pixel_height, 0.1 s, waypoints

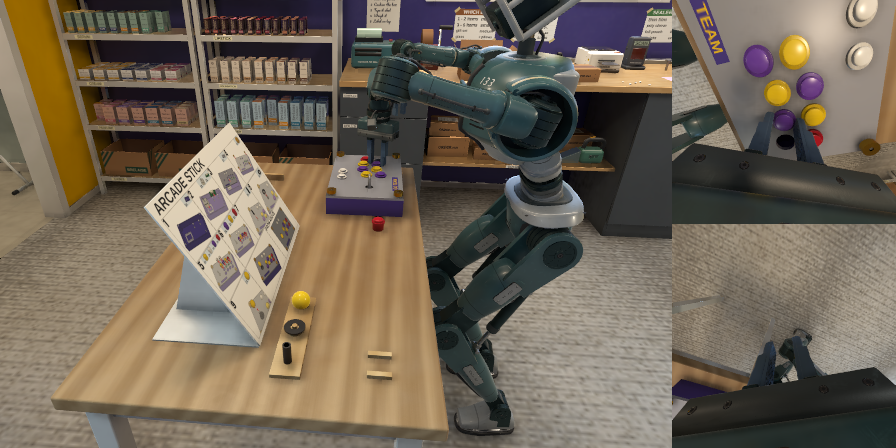R 224 449 1627, 0 100 0, 85 0 53, 25. L 121 500 1280, 1 100 0, -86 1 51, 29. Base. Camera 572, 0 49 87, 100 0 0

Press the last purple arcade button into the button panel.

R398110122500499500500 L376156083500500501499 B499500500
